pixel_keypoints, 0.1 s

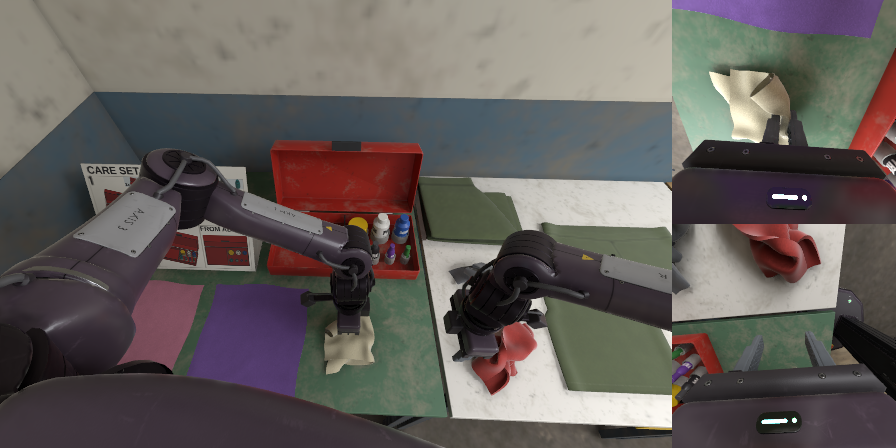R 246 238 608, 0 62 79, -4 79 -62, 60. L 29 239 721, 1 62 79, 4 -79 62, 11. Base. Head 17 52. Camera 757, 0 -62 -79

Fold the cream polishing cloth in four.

R639638500 L512602525511626519511639525 B500500500 E500500
